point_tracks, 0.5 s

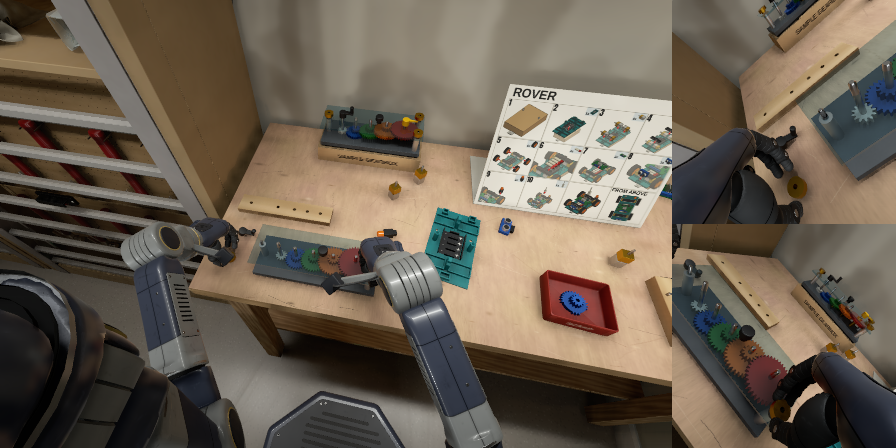R 70 105 658, 0 57 82, -12 -82 57, 17, tips 14 31 124, 24 62 125, 6 64 124, -11 43 55, -22 42 51. L -258 68 747, 0 57 82, -21 80 -56, 34, tips 15 -23 125, 24 -71 125, 6 -72 126, -10 -40 66, -21 -39 60. Base. Head 12 55. Camera 684, 0 -57 -82
0: (374.6, 243.6, 0.559)
1: (370.5, 281.6, 0.647)
2: (367.3, 265.6, 0.668)
3: (0.014, 0.031, 0.124)
4: (0.024, 0.062, 0.125)
5: (0.006, 0.064, 0.124)
6: (-0.011, 0.043, 0.055)
7: (-0.022, 0.042, 0.051)
10: (208.7, 222.6, 0.648)
11: (220.5, 261.7, 0.732)
12: (229.8, 242.2, 0.762)
13: (0.015, -0.023, 0.125)
14: (0.024, -0.071, 0.125)
15: (0.006, -0.072, 0.126)
16: (-0.010, -0.040, 0.066)
17: (-0.021, -0.039, 0.060)
base: (0.000, 0.000, 0.000)
head: (0.209, 0.961)

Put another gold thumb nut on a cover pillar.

0: (373.9, 242.6, 0.560)
1: (365.7, 276.6, 0.654)
2: (370.9, 268.5, 0.664)
3: (0.016, 0.050, 0.118)
4: (0.023, 0.056, 0.123)
5: (0.005, 0.054, 0.120)
10: (208.7, 222.5, 0.648)
11: (220.4, 261.6, 0.732)
12: (229.7, 242.1, 0.762)
15: (0.006, -0.071, 0.126)
head: (0.208, 0.959)
